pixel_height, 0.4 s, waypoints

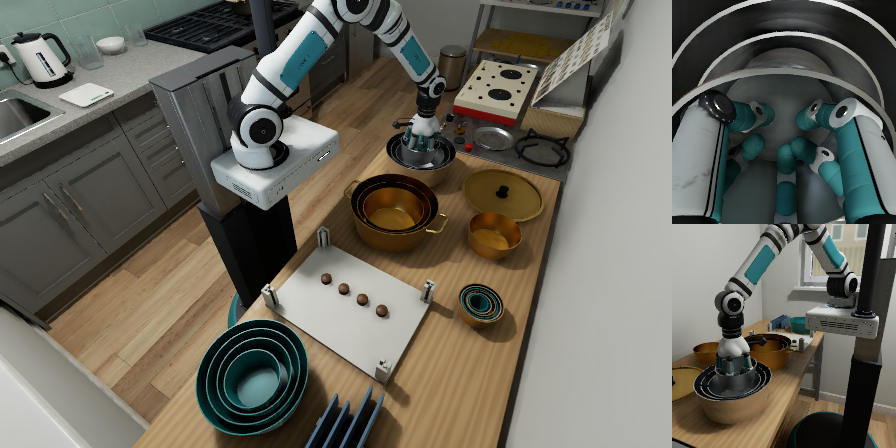R 280 741 1030, 0 100 0, 73 0 68, 23, tips 0 -27 145, 24 -3 145, 6 14 141, -7 14 142, -25 -8 146. Base. Camera 835, -2 74 67, 100 3 0

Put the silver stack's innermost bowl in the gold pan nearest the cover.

R430144152500500500531t500481502i513500502m506513503r494513503l486501502 B500500500
